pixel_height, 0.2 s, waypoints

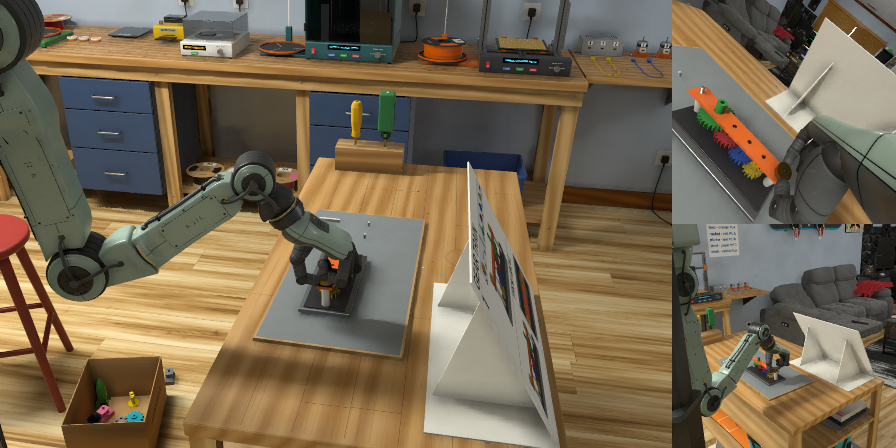R -10 670 1020, -1 100 0, 100 1 1, 11, tips 21 35 129, 24 76 130, 8 54 84, -13 50 75. Base. Camera 740, 1 47 88, 100 -1 0

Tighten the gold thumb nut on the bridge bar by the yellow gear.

R326285070500500500504t498498499i504504500m500500499r500500500 B500500500
